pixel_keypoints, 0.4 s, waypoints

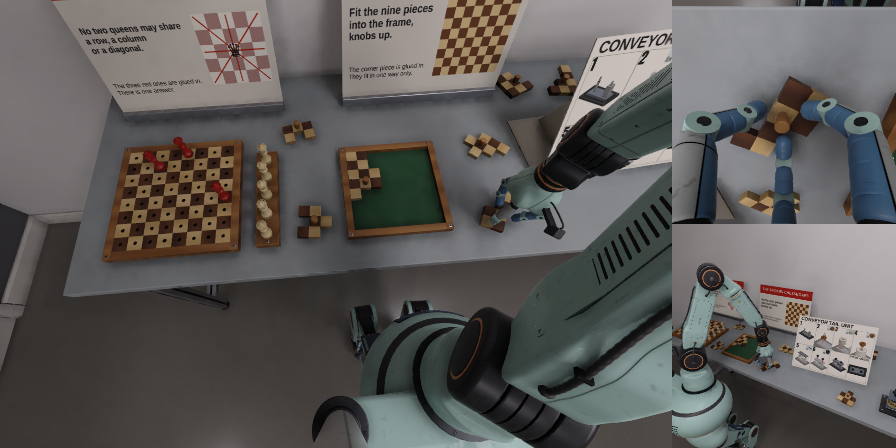R 381 -27 652, 0 36 93, -91 -39 15, 37, tips 0 -27 147, 23 13 147, -23 13 147. Base. Head -5 69. Camera 627, 0 -36 -93

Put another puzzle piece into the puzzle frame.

R701444502677487503656475501t500506500i496497500m504498500 B500500500
